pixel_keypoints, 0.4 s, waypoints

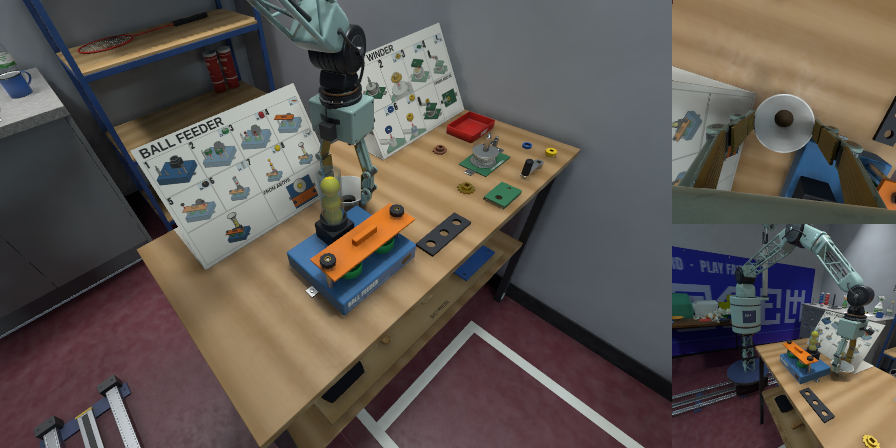R 28 -94 898, 8 71 70, 78 39 -49, 108. Base. Camera 626, -8 -71 -70

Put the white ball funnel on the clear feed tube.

R506367472491419473528442477 B500500500
